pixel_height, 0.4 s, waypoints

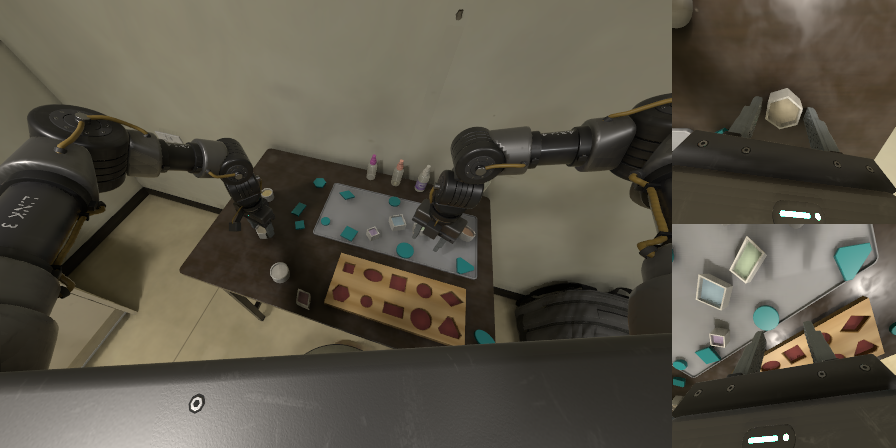R 250 578 332, 0 100 0, 77 0 -63, 53. L -239 660 424, 0 100 0, -86 0 52, 60. Base. Camera 689, 0 83 56, 100 0 0

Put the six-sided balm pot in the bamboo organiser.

R425239111 L262228028500500500475 B500500500
